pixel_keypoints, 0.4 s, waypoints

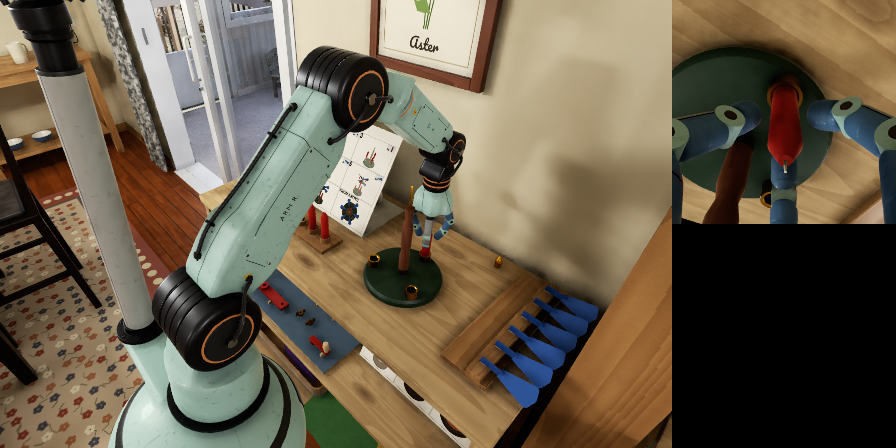R 230 30 983, 3 78 62, 67 45 -59, 34, tips 0 -25 146, 22 13 147, -22 12 146. Base. Camera 735, -2 -79 -62

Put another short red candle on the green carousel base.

R598439479582492482602509478t500500500i500500500m500500500
